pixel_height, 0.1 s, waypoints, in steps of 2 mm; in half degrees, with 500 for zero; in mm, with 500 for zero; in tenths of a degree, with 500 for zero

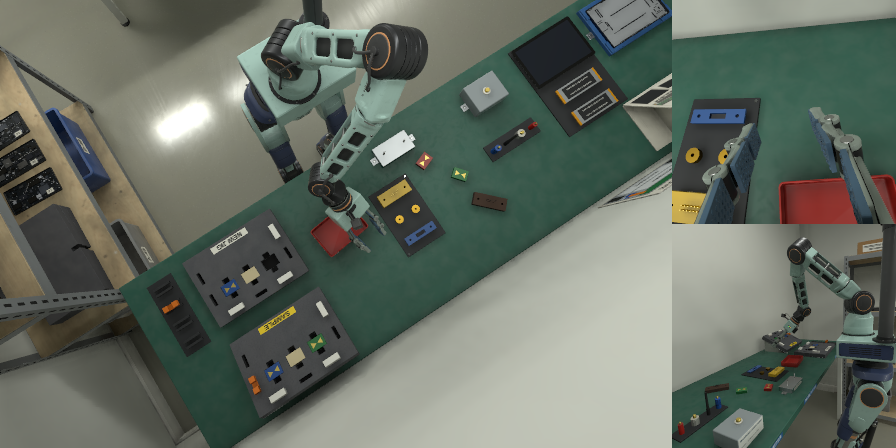R 108 1156 95, 50 74 -45, -67 0 -74, 56. Base. Camera 2123, 0 99 12, 100 0 0

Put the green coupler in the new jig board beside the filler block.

R402222484500493500500 B501500501
